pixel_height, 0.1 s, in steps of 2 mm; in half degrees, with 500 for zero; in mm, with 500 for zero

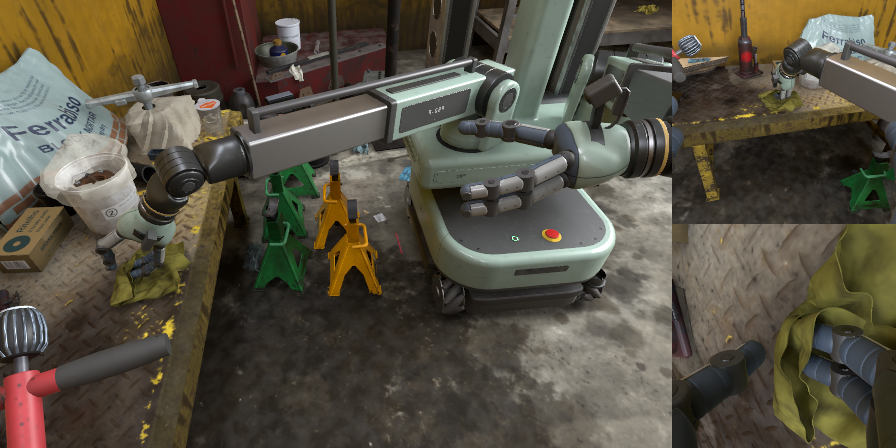R -410 539 486, -63 77 -9, 72 63 30, 22, tips 0 -20 145, 12 19 147, -12 19 147. L 147 265 388, -96 18 20, 20 0 98, 126, tips 0 75 145, 12 -74 147, -12 -74 147. Camera 1024, -3 68 73, 100 4 0

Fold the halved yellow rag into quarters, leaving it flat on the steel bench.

R124265243500500500494t500505500i500494500m500495500 L472159380
